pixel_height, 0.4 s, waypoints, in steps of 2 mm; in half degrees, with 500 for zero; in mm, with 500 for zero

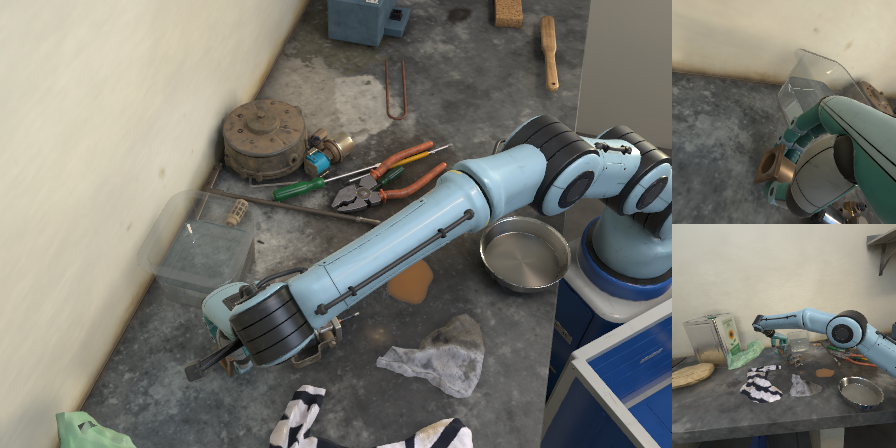R -156 920 527, 0 100 0, -50 0 86, 29, tips 19 31 148, 28 77 149, 7 79 149, -11 49 70, -25 48 63. Camera 1826, 0 77 64, 100 1 0

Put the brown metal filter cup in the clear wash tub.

R217291502500501500485t501516496i500493498m499491497r499503497l500501498
